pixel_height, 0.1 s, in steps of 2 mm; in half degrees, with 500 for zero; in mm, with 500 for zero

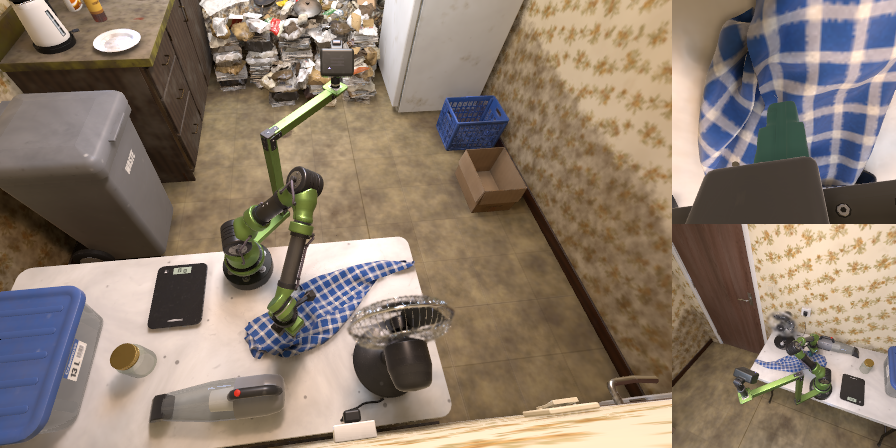R -112 1013 275, 0 100 0, -79 0 62, 0. Camera 1819, 2 84 55, 100 -3 0

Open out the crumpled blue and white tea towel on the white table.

R278333406499493500515
